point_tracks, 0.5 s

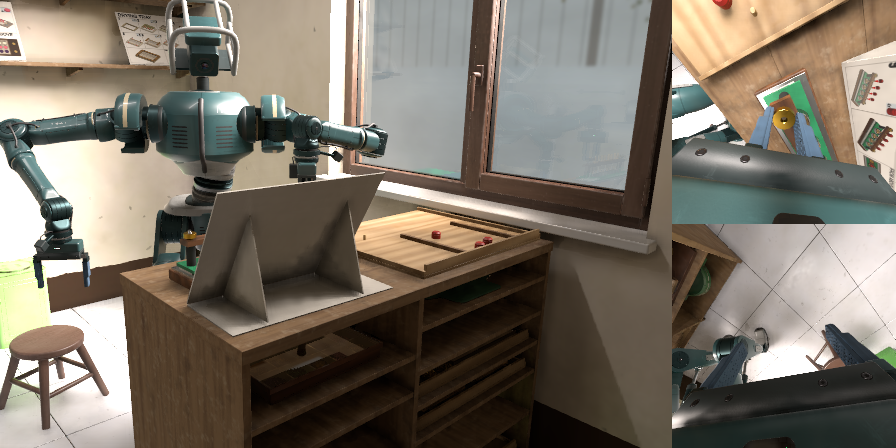R -758 164 1581, -2 97 25, -99 2 -14, 110. L -80 -47 1511, -2 97 25, 8 25 -97, 29. Base. Camera 1244, 2 -97 -25
0: (58.6, 240.3, 1.552)
1: (87.5, 280.9, 1.591)
2: (38.2, 282.5, 1.572)
10: (305.5, 160.5, 1.482)
11: (305.3, 207.4, 1.487)
12: (304.8, 203.4, 1.535)
base: (0.000, 0.000, 0.000)

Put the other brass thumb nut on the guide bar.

0: (58.6, 240.3, 1.552)
1: (87.6, 280.9, 1.591)
2: (38.2, 282.5, 1.572)
10: (305.6, 161.5, 1.482)
11: (301.8, 207.9, 1.492)
12: (309.1, 204.8, 1.531)
